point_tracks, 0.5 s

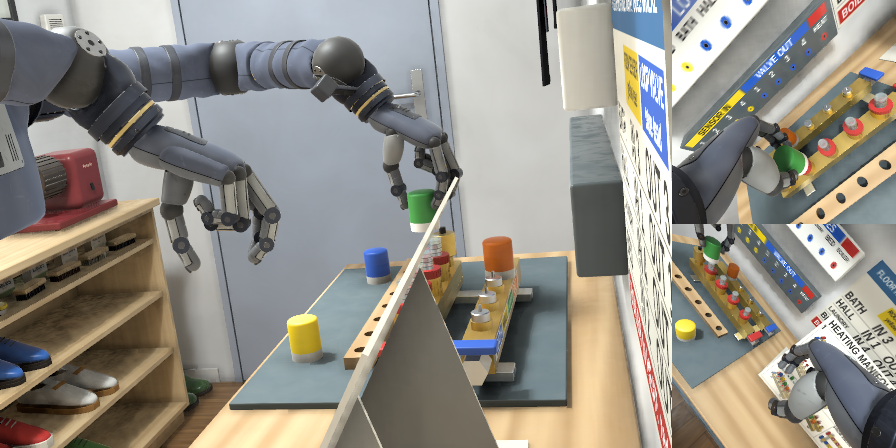R -110 28 820, 14 97 21, 99 -15 5, 46, tips 15 16 124, 24 77 125, 6 77 125, -10 40 66, -21 39 59. L 118 -35 1153, 13 97 21, -91 3 41, 31, tips 15 -23 124, 25 -69 125, 6 -69 125, -10 -43 56, -22 -41 51. Base. Camera 399, -14 -97 -21
0: (200.9, 130.0, 0.795)
1: (188.8, 257.2, 0.818)
2: (255.8, 246.6, 0.822)
3: (0.015, 0.016, 0.124)
4: (0.024, 0.077, 0.125)
5: (0.006, 0.077, 0.125)
6: (-0.010, 0.040, 0.066)
7: (-0.021, 0.039, 0.059)
10: (411.4, 110.4, 1.128)
11: (403.7, 198.5, 1.164)
12: (439.3, 196.8, 1.143)
13: (0.015, -0.023, 0.124)
14: (0.025, -0.069, 0.125)
15: (0.006, -0.069, 0.125)
16: (-0.010, -0.043, 0.056)
17: (-0.022, -0.041, 0.051)
base: (0.000, 0.000, 0.000)

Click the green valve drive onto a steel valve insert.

0: (200.9, 129.9, 0.794)
1: (189.0, 257.2, 0.818)
2: (255.7, 246.7, 0.821)
3: (0.014, 0.016, 0.124)
4: (0.024, 0.076, 0.125)
5: (0.006, 0.076, 0.125)
10: (473.1, 129.4, 1.060)
11: (469.0, 222.1, 1.093)
12: (496.6, 221.3, 1.077)
13: (0.018, -0.053, 0.114)
14: (0.022, -0.052, 0.120)
15: (0.006, -0.056, 0.120)
17: (-0.021, -0.041, 0.051)
